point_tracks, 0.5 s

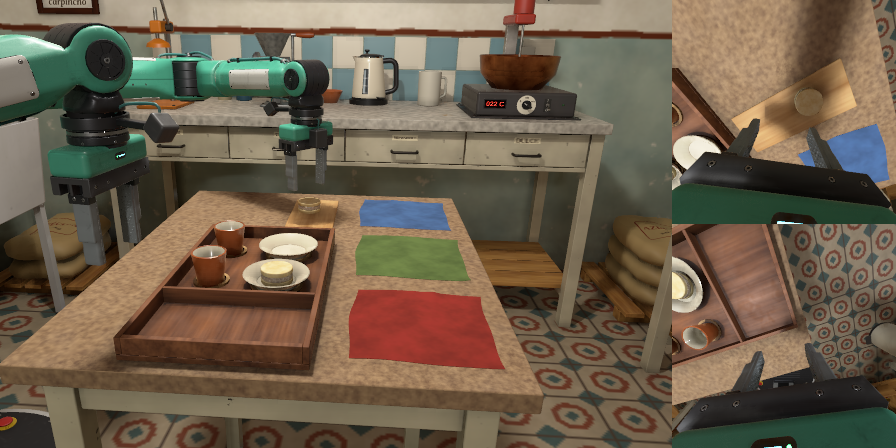R -263 22 619, -1 94 34, -22 33 -92, 60. L -61 -90 1097, -1 94 33, 69 -23 69, 70. Base. Camera 373, 1 -94 -34
0: (98.4, 141.2, 0.579)
1: (132.6, 230.3, 0.656)
2: (91.0, 254.8, 0.583)
10: (305.4, 122.6, 1.057)
11: (320.8, 176.5, 1.128)
12: (289.9, 184.1, 1.066)
base: (0.000, 0.000, 0.000)

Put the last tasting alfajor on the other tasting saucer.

0: (98.4, 141.1, 0.579)
1: (132.7, 230.3, 0.656)
2: (91.0, 254.7, 0.583)
10: (309.0, 130.8, 1.117)
11: (324.2, 181.3, 1.189)
12: (293.4, 189.2, 1.124)
